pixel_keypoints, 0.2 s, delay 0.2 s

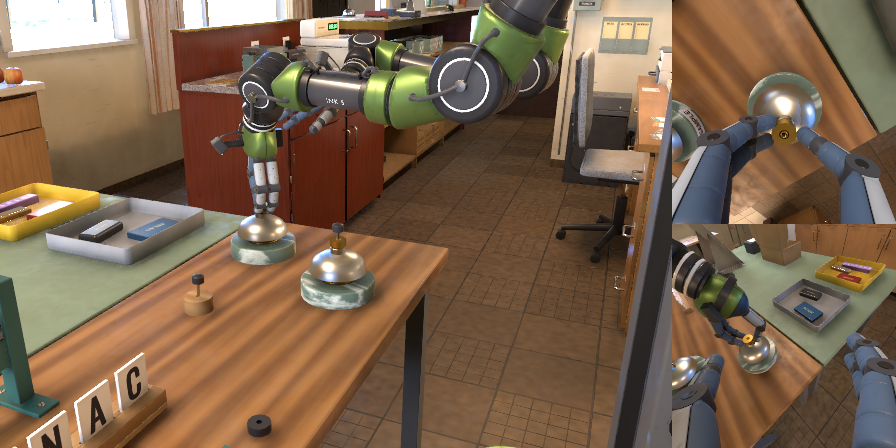R -70 -199 1262, -73 65 -20, -45 -24 86, 126, tips 0 -75 146, 12 74 147, -12 74 147. L -135 -39 1160, 0 94 34, -38 -31 87, 22, tips 0 22 145, 12 -17 146, -12 -18 146. Camera 465, 0 -94 -35

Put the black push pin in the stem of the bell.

R508293500 L423371501430465493421470510t500487495i500511496m500510497
